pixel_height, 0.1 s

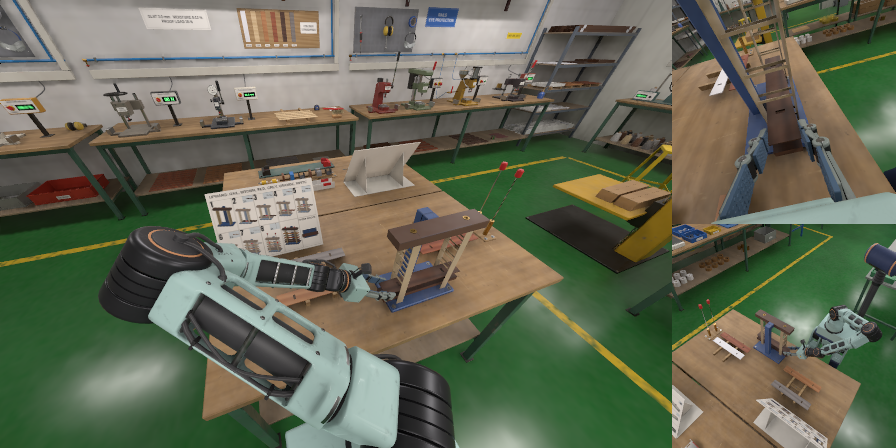R 161 634 444, 77 58 28, 35 -1 -94, 49. Base. Head -20 39. Camera 717, 0 63 78, 100 0 0

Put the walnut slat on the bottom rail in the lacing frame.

R383287084500500500511 B500500500
